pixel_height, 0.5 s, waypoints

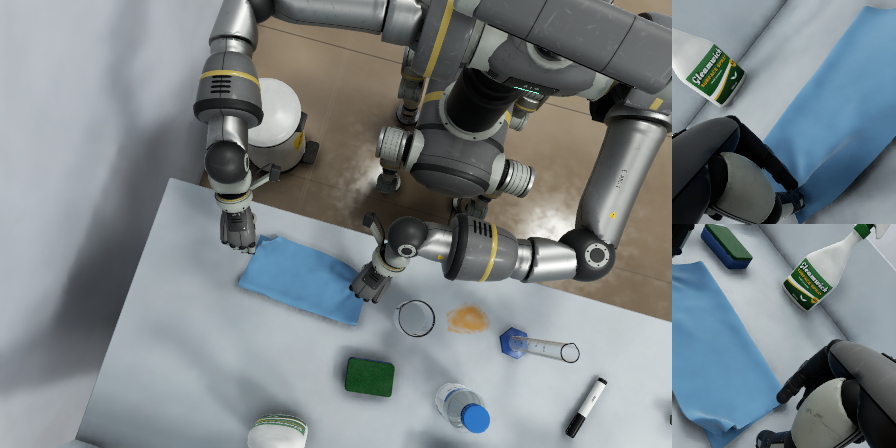R -164 974 141, 0 100 -5, 6 -5 -100, 16, tips 13 19 104, 13 59 105, 5 37 62, -9 34 56, -18 32 50. L 56 1033 54, -2 100 -3, 62 4 78, 0, tips 13 -32 104, 14 -45 105, 5 -38 54, -8 -35 48, -18 -34 44. Camera 1059, 0 99 17, 100 0 0

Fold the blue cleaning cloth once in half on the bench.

R251237085500500500499i500500500m500500500r500500500l500500500 L359286041500500500501t500494498i501505498m500500501r500501500l500500500
